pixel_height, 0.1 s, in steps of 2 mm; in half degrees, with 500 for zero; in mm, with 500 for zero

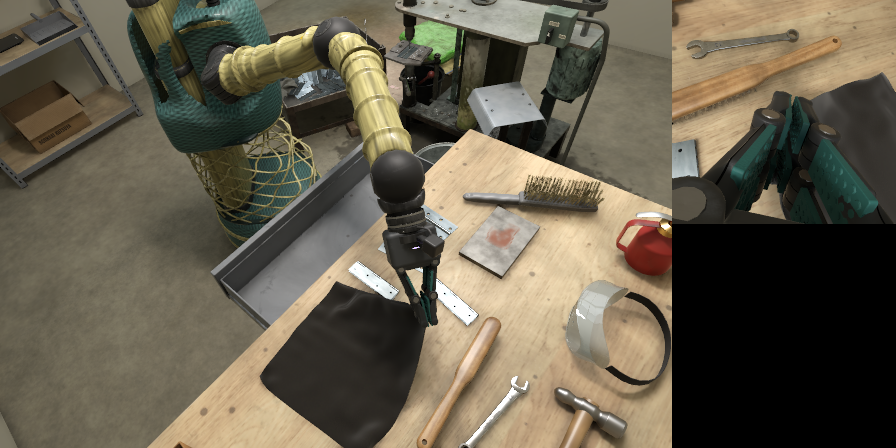R 66 658 331, 13 74 -66, -98 1 -18, 3. Camera 1673, -10 77 63, 99 13 0

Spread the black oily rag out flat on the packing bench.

R430312506494503499502
